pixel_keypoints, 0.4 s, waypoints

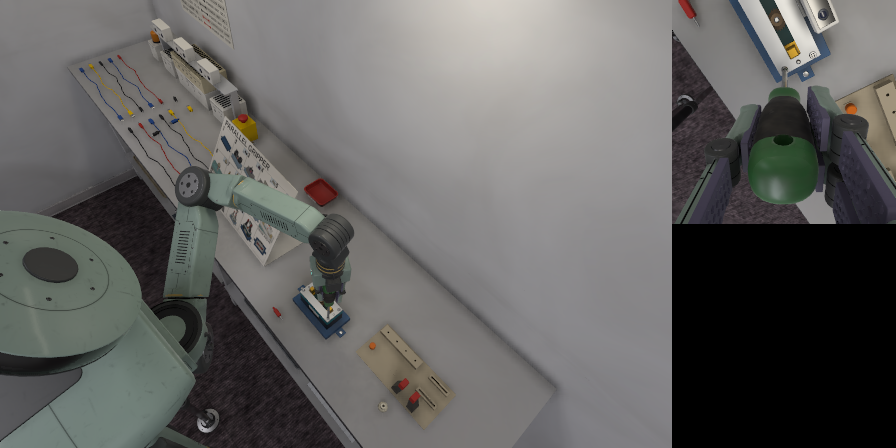R -17 171 948, -3 60 80, 98 -14 15, 30. Base. Camera 1094, 3 -59 -81

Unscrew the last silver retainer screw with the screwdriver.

R493564495489603497496598495 B500500500
